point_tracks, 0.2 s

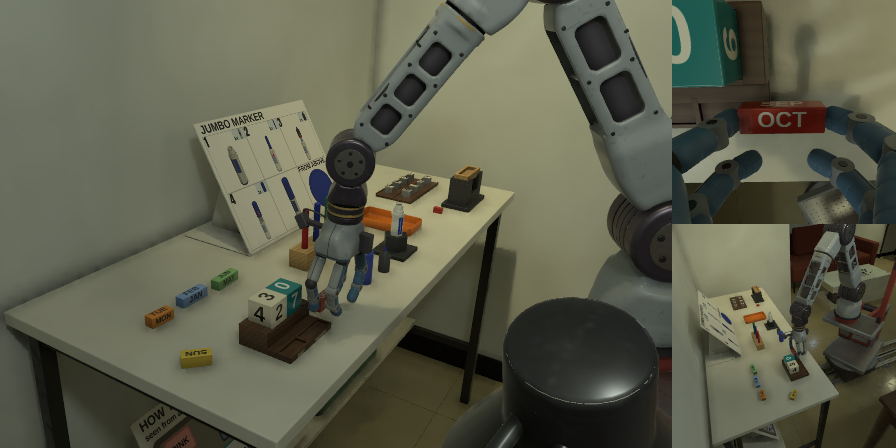R -1 127 987, -10 91 40, 49 -30 82, 58, tips 18 -38 147, 18 36 146, -18 26 146, -18 -26 146. Base. Camera 536, 5 -93 -37
0: (341.6, 233.5, 0.939)
1: (322.7, 306.7, 0.955)
2: (345.0, 288.1, 1.019)
3: (0.018, -0.038, 0.147)
4: (0.018, 0.036, 0.146)
5: (-0.018, 0.026, 0.146)
6: (-0.018, -0.026, 0.146)
base: (0.000, 0.000, 0.000)

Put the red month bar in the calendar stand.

0: (332.6, 246.4, 0.904)
1: (315.5, 320.2, 0.926)
2: (334.8, 303.6, 0.978)
3: (0.018, -0.036, 0.147)
4: (0.018, 0.033, 0.146)
5: (-0.018, 0.032, 0.146)
6: (-0.018, -0.033, 0.147)
